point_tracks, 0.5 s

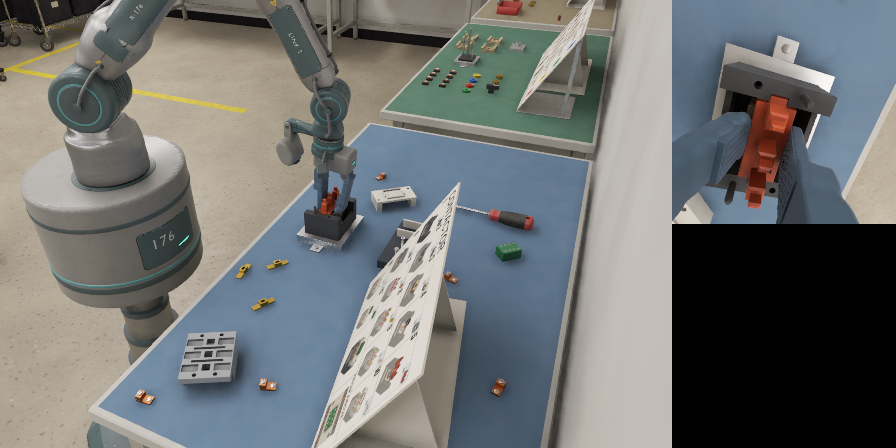R -25 -47 1217, -6 78 62, -90 -31 30, 28. Base. Camera 732, -2 -82 -57
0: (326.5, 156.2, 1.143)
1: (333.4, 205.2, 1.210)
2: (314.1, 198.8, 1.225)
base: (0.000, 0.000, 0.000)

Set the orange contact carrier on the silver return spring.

0: (326.5, 158.2, 1.146)
1: (327.8, 205.1, 1.217)
2: (319.7, 202.5, 1.223)
